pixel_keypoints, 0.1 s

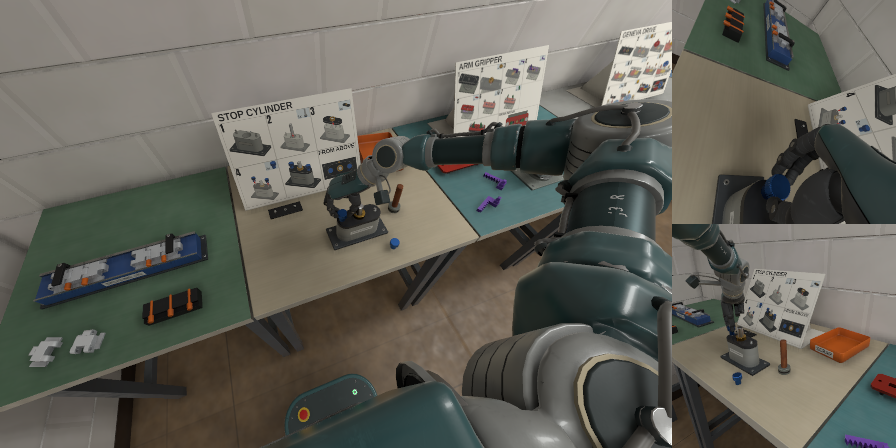R 18 -31 691, 1 58 82, -99 -10 8, 18, tips 15 30 124, 24 63 125, 6 62 124, -10 41 56, -22 41 51. Base. Head -20 55. Camera 671, 0 -57 -82

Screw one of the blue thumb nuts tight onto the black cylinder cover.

R506434500509483499502479502t502511497i499492498m500496499r499501499l500500500 B500500500
